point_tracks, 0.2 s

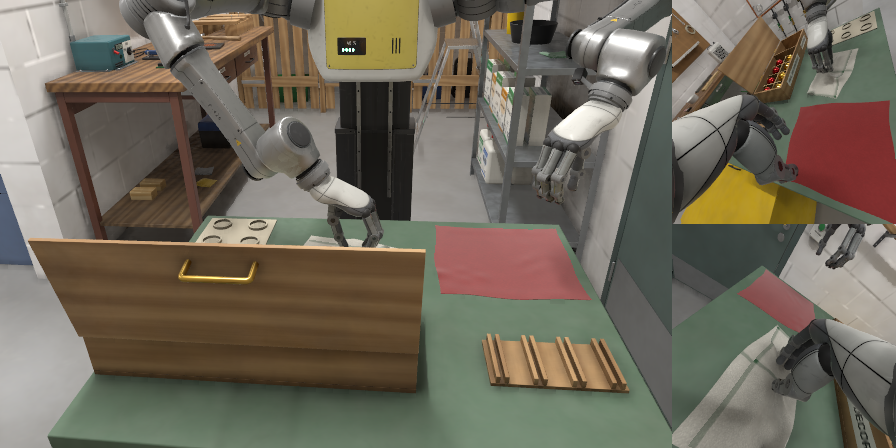R 35 37 1000, 6 87 48, 97 6 -23, 24, tips 15 31 135, 25 71 136, 7 71 136, -11 72 131. L 382 -63 897, 3 88 47, 85 -27 46, 50, tips 13 -18 134, 25 -83 135, 6 -84 135, -11 -85 132. Base. Camera 539, -3 -88 -47
0: (350.5, 185.5, 0.943)
1: (342.3, 241.8, 1.006)
2: (365.0, 243.3, 0.995)
3: (0.015, 0.031, 0.135)
4: (0.025, 0.071, 0.136)
5: (0.007, 0.071, 0.136)
6: (-0.011, 0.072, 0.131)
10: (570.7, 117.5, 0.840)
11: (571.0, 181.2, 0.913)
12: (544.4, 191.0, 0.881)
13: (0.013, -0.018, 0.134)
14: (0.025, -0.083, 0.135)
15: (0.006, -0.084, 0.135)
16: (-0.011, -0.085, 0.132)
base: (0.000, 0.000, 0.000)

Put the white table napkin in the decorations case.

0: (351.5, 185.6, 0.942)
1: (342.0, 241.6, 1.006)
2: (367.2, 243.7, 0.994)
3: (0.014, 0.027, 0.135)
4: (0.025, 0.075, 0.136)
5: (0.007, 0.075, 0.136)
6: (-0.011, 0.075, 0.131)
10: (570.7, 117.5, 0.840)
11: (571.1, 181.2, 0.913)
12: (544.3, 191.0, 0.881)
13: (0.013, -0.017, 0.134)
15: (0.006, -0.085, 0.135)
16: (-0.011, -0.084, 0.132)
